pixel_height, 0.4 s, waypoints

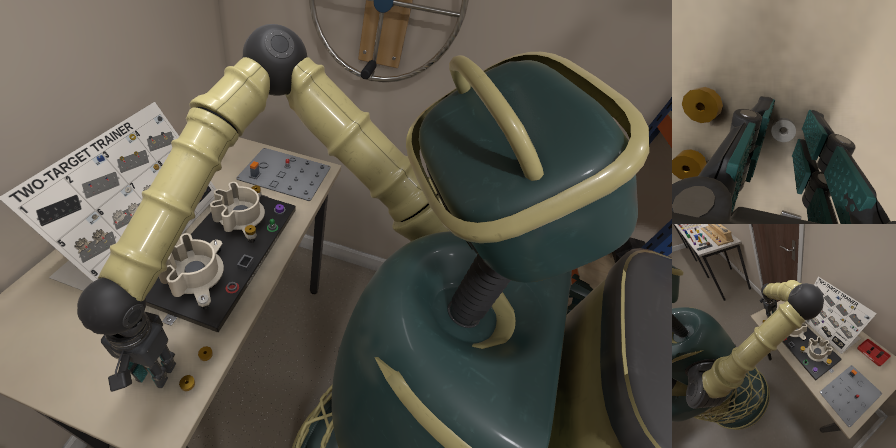R -288 718 289, 0 100 0, -97 0 22, 30. Base. Camera 737, 7 70 71, 100 -9 0

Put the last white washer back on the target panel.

R154368018500501500470 B500500500
